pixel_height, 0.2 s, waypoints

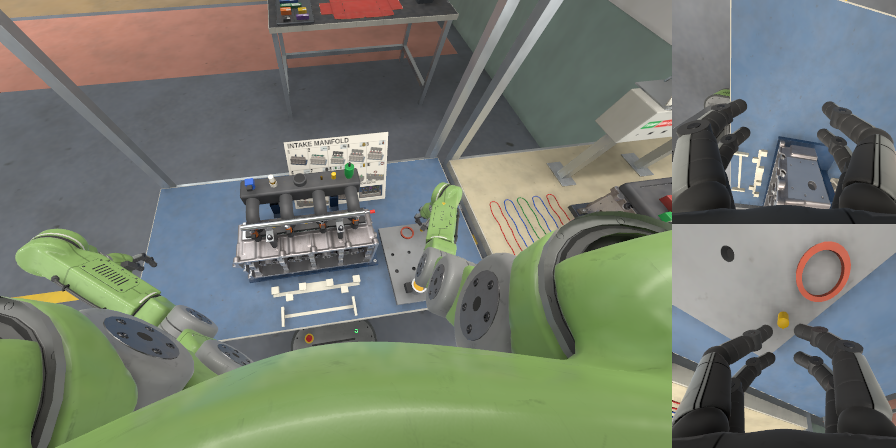R 381 889 456, 11 98 14, -80 1 60, 23, tips 18 -20 147, 18 19 147, -18 19 147, -18 -19 147. L -554 699 163, 0 100 0, -32 0 95, 84, tips 18 50 146, 18 -50 147, -18 -50 147, -18 50 147. Base. Camera 936, 0 89 45, 100 0 0

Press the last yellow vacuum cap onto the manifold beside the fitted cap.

R426221047500500500501t500501500i500500500m500500500r500500500 L145281237500500500501t500500500i500500500m500500500r500500500 B500500500
